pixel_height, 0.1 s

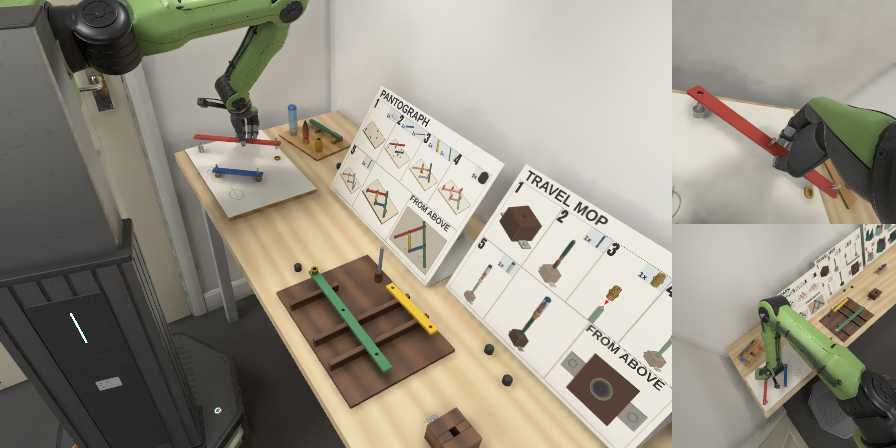R -265 684 1213, -1 100 1, 7 -1 100, 12, tips 15 32 124, 21 60 126, 4 59 125, -12 58 122. Base. Camera 755, 0 64 77, 100 0 0

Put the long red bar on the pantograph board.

R244141060500500500488t500526490i499485494m501493497r500496499
